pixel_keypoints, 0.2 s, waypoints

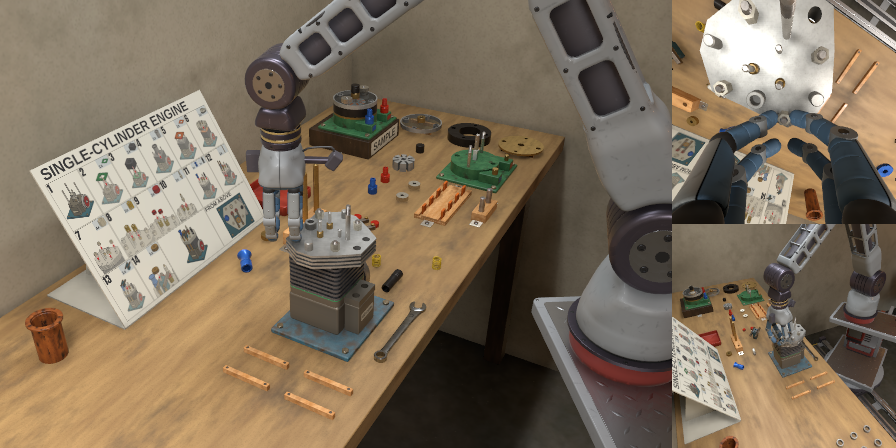R -81 7 1095, 0 85 53, -1 53 -85, 11, tips 19 -14 147, 18 14 147, -18 11 147, -18 -12 147. Base. Camera 761, 0 -86 -52

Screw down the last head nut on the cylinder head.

R444403504453498501447506513t500502499i500496499m500500500r500500500 B500500500
